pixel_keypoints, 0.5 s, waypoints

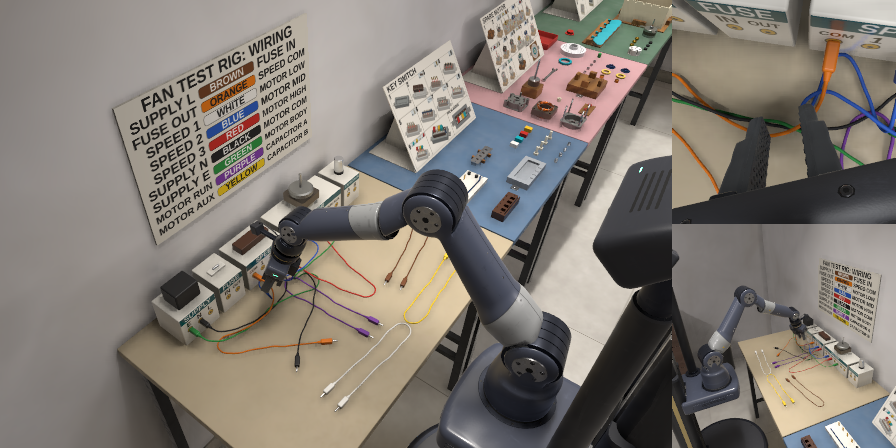R -165 142 1333, -38 62 69, 21 -67 71, 26. Base. Camera 1906, 0 -73 -68

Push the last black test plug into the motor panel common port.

R458566471452638452440621447 B500500500
